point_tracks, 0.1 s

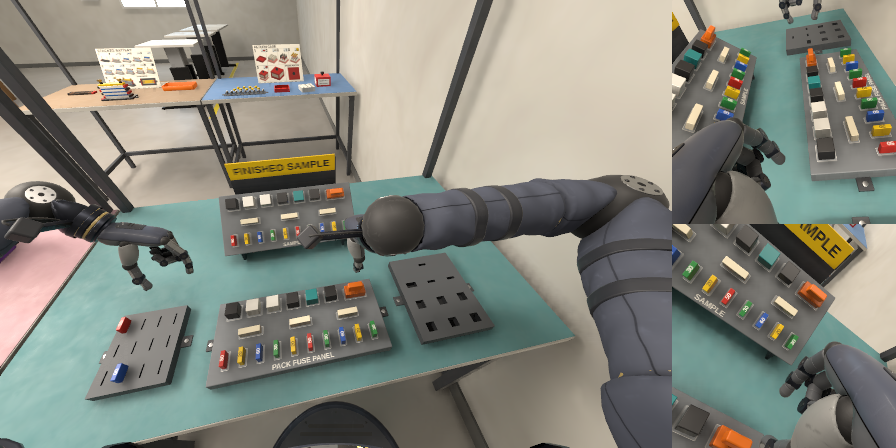R 39 69 481, 0 71 71, -14 -70 70, 25, tips 15 19 124, 15 75 125, 7 43 74, -10 40 66, -22 39 60. L -354 110 472, 20 90 38, -87 34 -35, 42, tips 15 -8 124, 15 -86 125, 6 -44 74, -10 -40 66, -22 -39 59. Base. Head 0 45. Camera 552, 0 -71 -71
0: (357.0, 213.8, 0.397)
1: (355.4, 263.7, 0.465)
2: (351.3, 247.0, 0.497)
3: (0.015, 0.019, 0.124)
4: (0.015, 0.075, 0.125)
5: (0.007, 0.043, 0.074)
6: (-0.010, 0.040, 0.066)
7: (-0.022, 0.039, 0.060)
10: (136.5, 223.7, 0.427)
11: (150.2, 281.4, 0.461)
12: (183.4, 269.0, 0.483)
13: (0.015, -0.008, 0.124)
14: (0.015, -0.086, 0.125)
15: (0.006, -0.044, 0.074)
16: (-0.010, -0.040, 0.066)
17: (-0.022, -0.039, 0.059)
base: (0.000, 0.000, 0.000)
head: (0.002, 0.786)

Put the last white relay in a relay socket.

done
